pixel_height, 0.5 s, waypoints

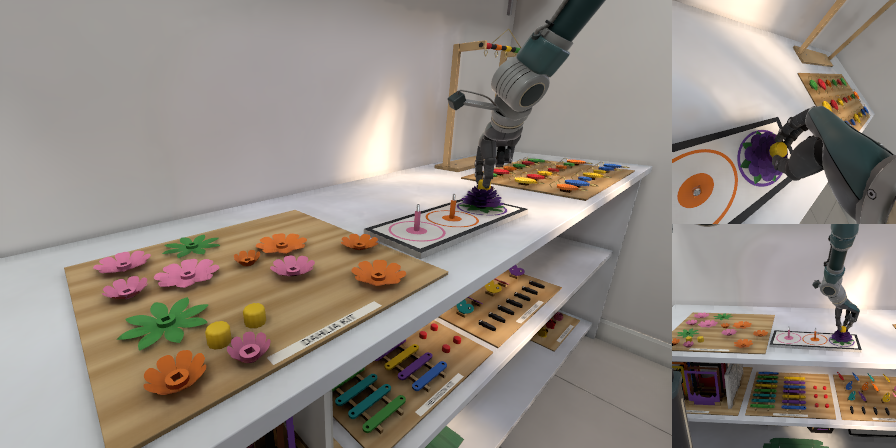R 330 181 762, 0 100 0, 22 0 97, 18, tips 15 29 124, 24 62 125, 6 63 125, -10 40 60, -21 39 54. Base. Camera 261, -1 35 94, 100 2 0

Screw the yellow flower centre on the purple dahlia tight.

R484179079500543500486t502515496i499493498m500493497r500501497l500501498 B499500500
